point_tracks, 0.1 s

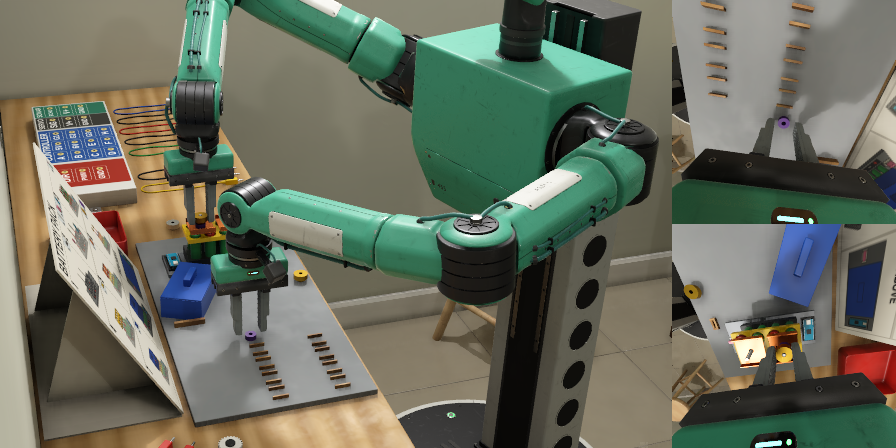R -235 -15 1758, -3 88 47, -94 14 -32, 23. L -135 157 1590, -3 89 46, -95 12 -29, 28. Camera 1767, 3 -89 -46
0: (197.5, 151.1, 1.702)
1: (211.6, 212.7, 1.765)
2: (187.5, 216.0, 1.751)
10: (248.3, 256.6, 1.534)
11: (234.1, 325.3, 1.583)
12: (263.9, 320.7, 1.597)

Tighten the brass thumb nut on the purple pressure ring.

0: (197.1, 151.2, 1.702)
1: (210.6, 213.7, 1.762)
2: (188.1, 215.1, 1.754)
